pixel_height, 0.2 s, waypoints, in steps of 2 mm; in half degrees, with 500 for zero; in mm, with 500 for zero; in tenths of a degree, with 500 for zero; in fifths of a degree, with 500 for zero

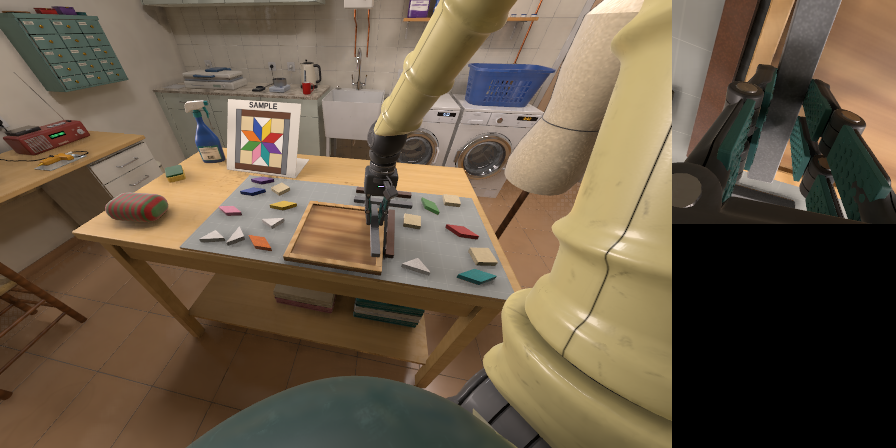R 115 417 514, 0 100 1, -100 0 10, 23. Base. Head -22 41. Camera 1361, 0 66 75, 100 0 0

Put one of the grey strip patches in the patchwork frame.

R375217468499510499495 B501500500 E504500
